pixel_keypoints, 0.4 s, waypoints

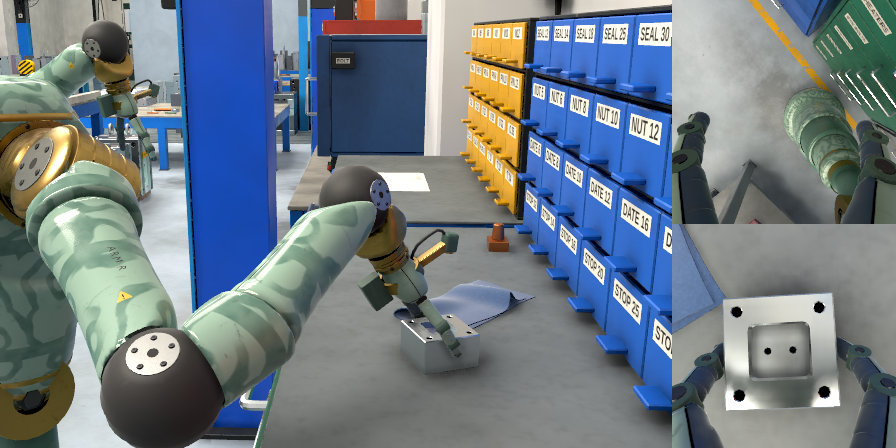R 104 113 747, 50 78 37, 31 24 -92, 58, tips 0 -37 97, 0 32 97. L -317 -117 1172, 15 88 44, 68 23 -70, 83, tips 0 50 96, 0 -49 97. Camera 324, 0 -97 -25

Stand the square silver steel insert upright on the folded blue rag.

R545523500589643489615675512t500537491i500453478 L280280500318397500286381500
